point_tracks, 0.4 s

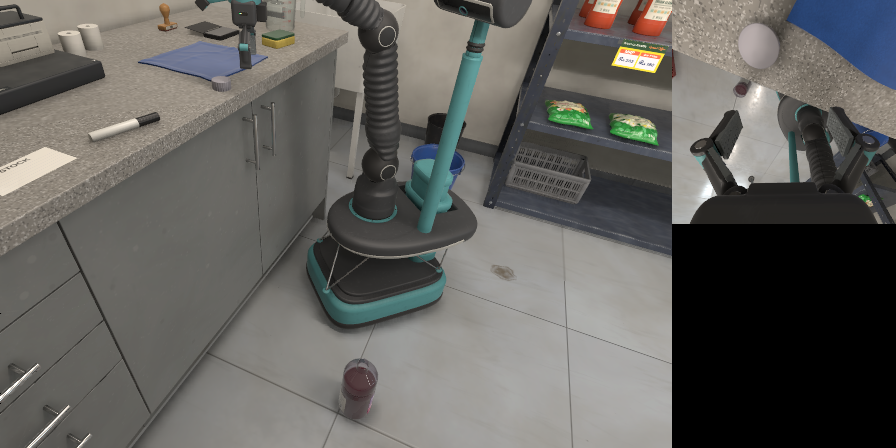R -209 -389 942, -7 77 63, -6 -64 77, 96. Camera 1284, 7 -77 -63
0: (244.0, 3.9, 0.866)
1: (244.9, 68.4, 0.898)
2: (250.4, 52.8, 0.987)

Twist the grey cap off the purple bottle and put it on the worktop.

done
